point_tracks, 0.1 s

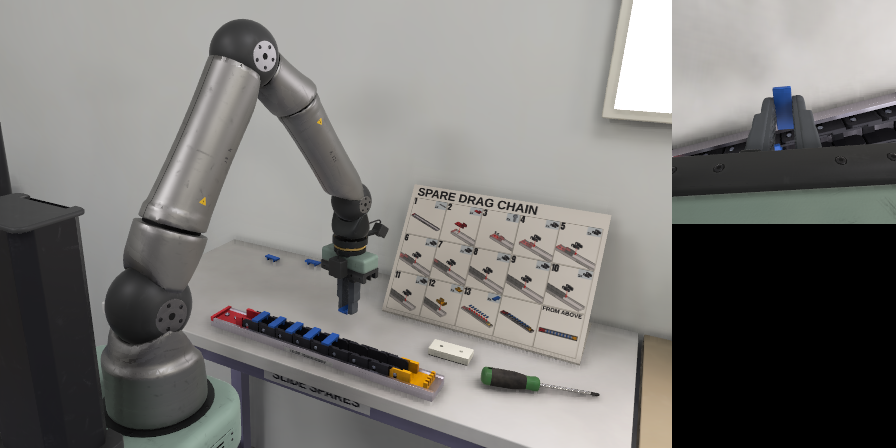R 25 166 1152, -2 94 33, 74 23 -63, 15. Base. Camera 603, 2 -95 -32
0: (348.8, 249.8, 1.113)
1: (340.7, 301.8, 1.163)
2: (353.7, 307.4, 1.141)
base: (0.000, 0.000, 0.000)

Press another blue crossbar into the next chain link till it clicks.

0: (349.8, 258.8, 1.077)
1: (343.3, 313.6, 1.122)
2: (351.9, 316.6, 1.111)
